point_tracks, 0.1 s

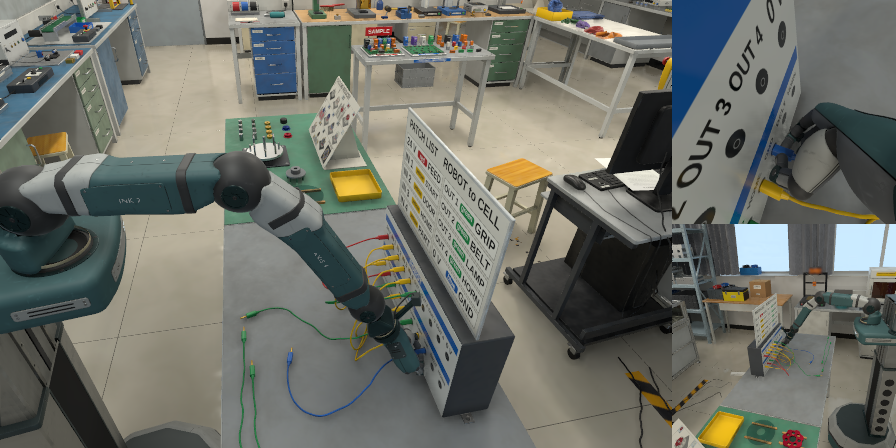R 194 295 1006, 49 16 86, 18 94 -28, 1, tips 17 36 106, 18 58 109, 7 45 63. Base. Camera 889, 1 -81 -58
0: (400.1, 355.2, 0.903)
1: (417.5, 345.3, 1.009)
2: (419.6, 354.7, 1.003)
3: (0.017, 0.036, 0.106)
4: (0.018, 0.058, 0.109)
5: (0.007, 0.045, 0.063)
base: (0.000, 0.000, 0.000)

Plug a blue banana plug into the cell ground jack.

0: (400.2, 354.8, 0.903)
1: (417.4, 344.1, 1.009)
2: (419.8, 354.9, 1.003)
3: (0.017, 0.032, 0.107)
4: (0.018, 0.062, 0.109)
5: (0.007, 0.045, 0.062)
